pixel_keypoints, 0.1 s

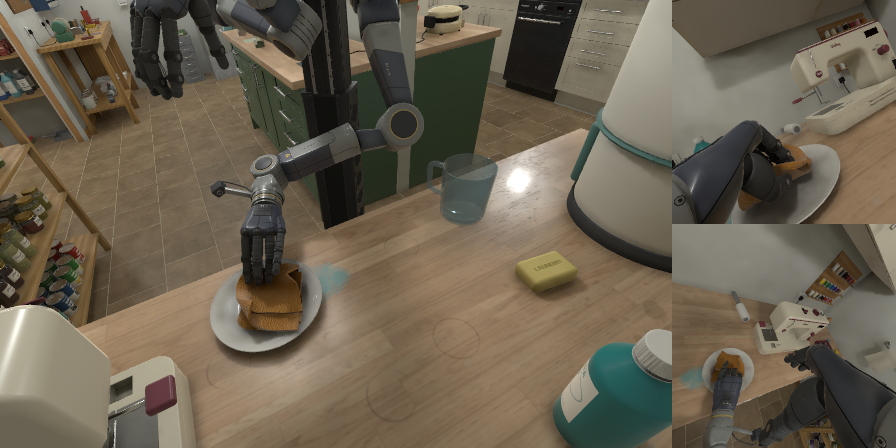R -195 -215 468, 10 75 65, -33 64 -69, 96, tips 15 -12 123, 21 106 124, 4 106 125, -13 107 122, -28 104 102. L -149 94 590, -2 100 -5, -12 5 99, 7, tips 8 -30 123, 22 -50 125, 4 -53 127, -13 -54 122, -28 -100 104. Camera 487, -10 -75 -65

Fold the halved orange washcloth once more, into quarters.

R326128500386257500336296500 L419478500419574533415581465t507518501i500469500m500472498r501473500l501515504
